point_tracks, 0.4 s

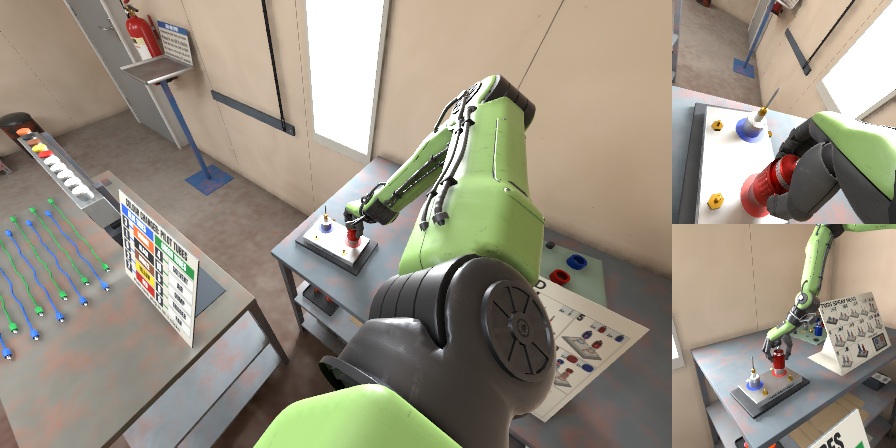R 58 15 832, 0 64 77, -35 -72 60, 37, tips 14 20 124, 24 72 125, 7 72 125, -10 43 56. Base. Head -52 50. Camera 1586, 0 -64 -77
0: (355.6, 200.9, 0.740)
1: (356.8, 234.2, 0.814)
2: (349.9, 221.2, 0.849)
3: (0.014, 0.020, 0.124)
4: (0.024, 0.072, 0.125)
5: (0.007, 0.072, 0.125)
6: (-0.010, 0.043, 0.056)
base: (0.000, 0.000, 0.000)
head: (-0.909, 0.873)

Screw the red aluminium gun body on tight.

0: (355.5, 201.3, 0.740)
1: (357.4, 235.6, 0.812)
2: (349.4, 220.7, 0.852)
3: (0.014, 0.015, 0.124)
4: (0.024, 0.076, 0.125)
5: (0.007, 0.077, 0.125)
6: (-0.010, 0.042, 0.056)
